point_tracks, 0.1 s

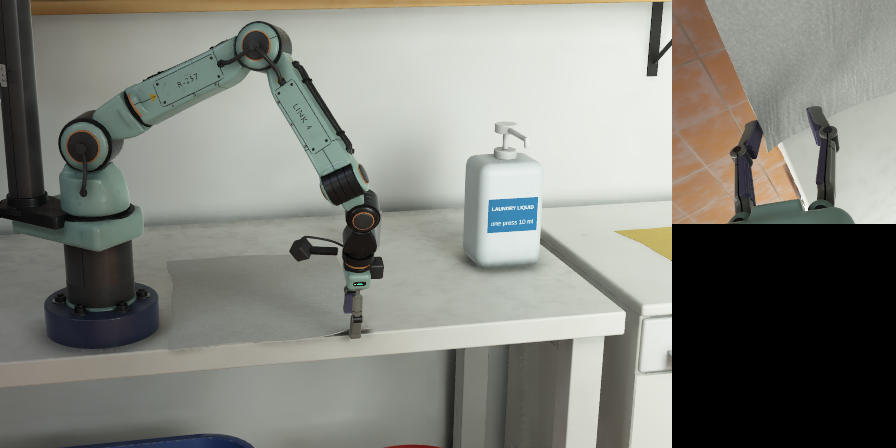R 24 139 1679, -6 79 61, -15 -61 78, 45. Camera 1510, 0 -96 -29
0: (357.0, 254.0, 1.606)
1: (354.7, 330.6, 1.654)
2: (347.9, 301.4, 1.705)

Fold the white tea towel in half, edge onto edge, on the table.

0: (357.3, 250.5, 1.602)
1: (352.9, 318.2, 1.666)
2: (350.3, 307.0, 1.685)
